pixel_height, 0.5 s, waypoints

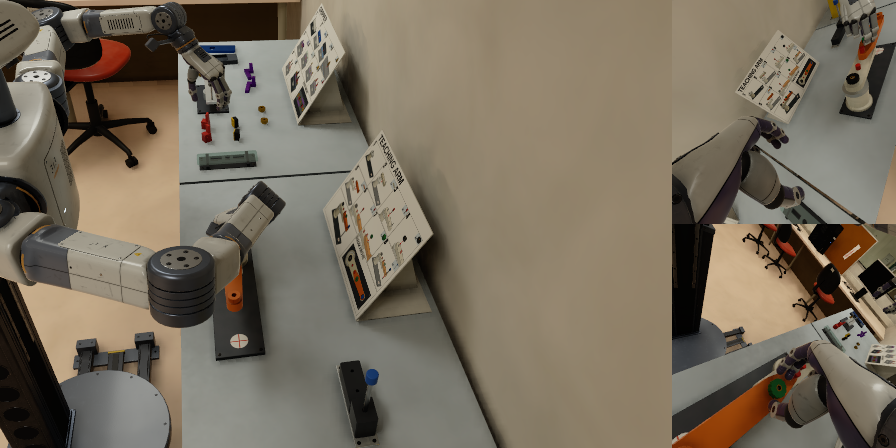R -182 941 982, 0 100 0, -66 0 75, 36, tips 15 21 124, 24 72 125, 6 72 125, -10 40 66, -21 39 60. L -292 813 1417, 0 100 0, -91 0 40, 65, tips 15 -7 125, 24 -87 126, 7 -87 126, -10 -41 66, -22 -39 60. Base. Camera 1119, 4 65 76, 100 -6 0

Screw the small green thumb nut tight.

R229250177499379500499t500500500m500500500r500500500l500500500 L207100305500500500499t500500500i500500500m500499500r500500500l500500500 B500500500
